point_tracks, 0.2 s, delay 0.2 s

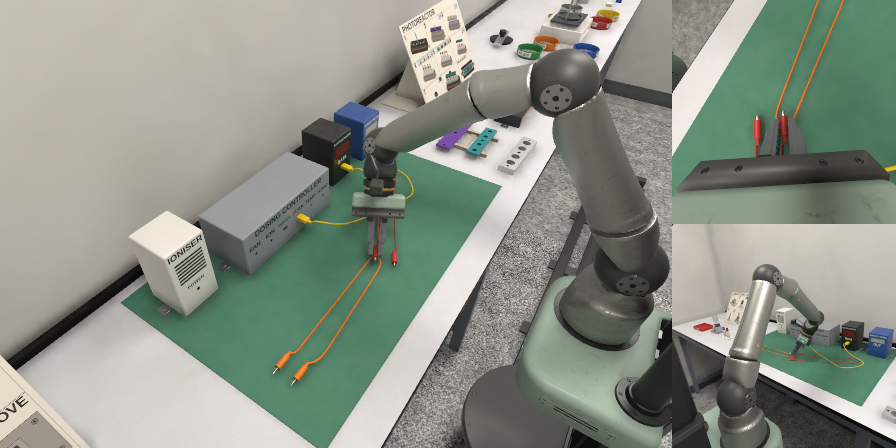R 87 55 967, -4 98 17, -100 -5 6, 11. Base. Camera 1525, 0 -74 -68
0: (377.8, 193.6, 0.946)
1: (381.7, 248.4, 0.966)
2: (367.6, 247.6, 0.968)
base: (0.000, 0.000, 0.000)

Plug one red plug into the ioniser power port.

0: (364.6, 193.5, 0.897)
1: (355.7, 250.4, 0.918)
2: (347.0, 247.6, 0.925)
